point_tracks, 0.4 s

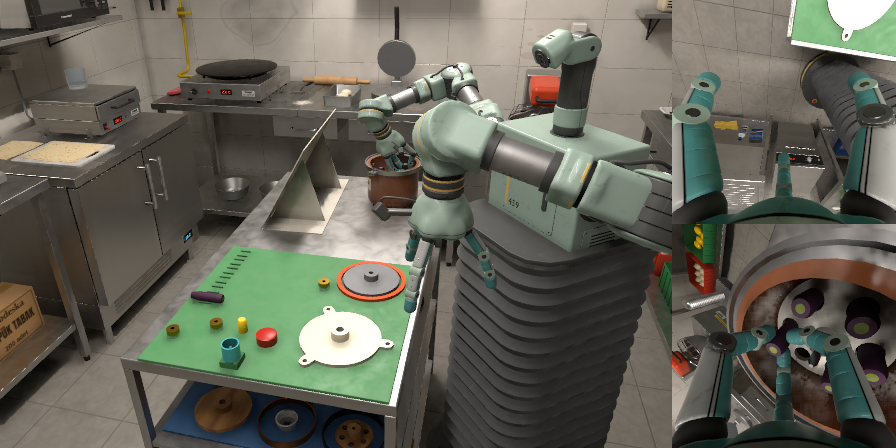R 225 -184 1803, 49 67 56, -86 30 40, 18, tips 0 -20 145, 10 6 143, -17 10 146. L 159 86 857, 3 89 46, -39 -42 82, 142, tips 0 82 147, 71 -41 147, -71 -41 147. Base. Camera 779, -3 -89 -46
0: (387.1, 140.2, 1.737)
1: (408.3, 165.4, 1.796)
2: (397.8, 169.4, 1.811)
3: (0.000, -0.020, 0.145)
4: (0.010, 0.006, 0.143)
5: (-0.017, 0.010, 0.146)
10: (440.6, 209.0, 0.802)
11: (410.1, 253.7, 0.924)
12: (466.3, 305.2, 0.791)
13: (0.000, 0.082, 0.147)
14: (0.071, -0.041, 0.147)
15: (-0.071, -0.041, 0.147)
base: (0.000, 0.000, 0.000)

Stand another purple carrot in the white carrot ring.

0: (387.6, 142.3, 1.739)
1: (406.7, 168.2, 1.802)
2: (400.3, 170.6, 1.811)
3: (-0.001, -0.012, 0.142)
4: (0.009, 0.006, 0.143)
5: (-0.007, -0.001, 0.140)
10: (440.8, 209.1, 0.801)
11: (410.3, 253.7, 0.924)
12: (466.4, 305.3, 0.790)
